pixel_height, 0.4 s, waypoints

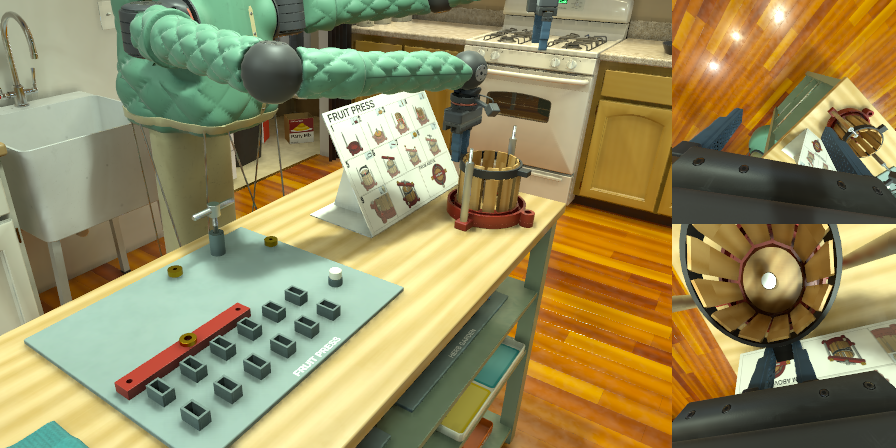R 308 482 1339, 0 100 0, -64 0 -77, 23. L 553 252 1601, 0 100 0, -16 0 -99, 110. Base. Camera 615, 0 45 89, 100 0 0

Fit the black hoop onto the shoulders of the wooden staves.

R458154132500500500527 L538041362500500500500 B500500500
